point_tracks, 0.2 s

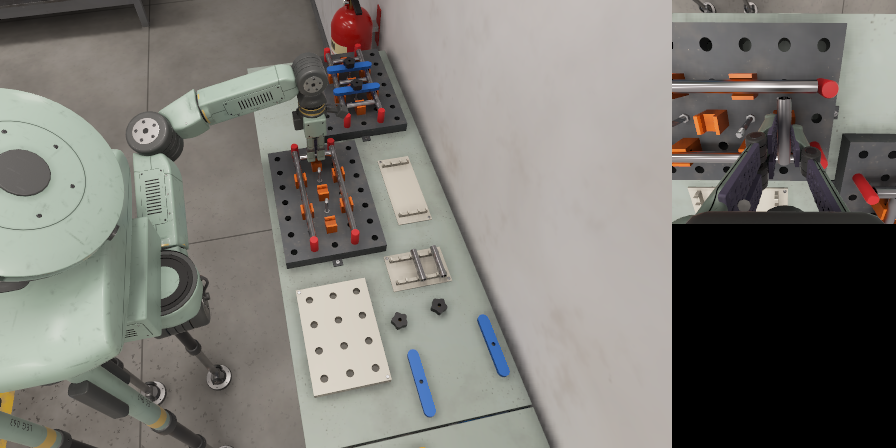R -54 -189 1215, 1 55 84, -20 -82 54, 15. Base. Camera 1006, 0 -55 -84
0: (311.7, 116.4, 1.115)
1: (315.3, 155.5, 1.205)
2: (312.9, 145.7, 1.224)
base: (0.000, 0.000, 0.000)

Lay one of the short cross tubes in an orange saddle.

0: (312.2, 116.7, 1.115)
1: (315.2, 153.6, 1.210)
2: (313.8, 148.0, 1.221)
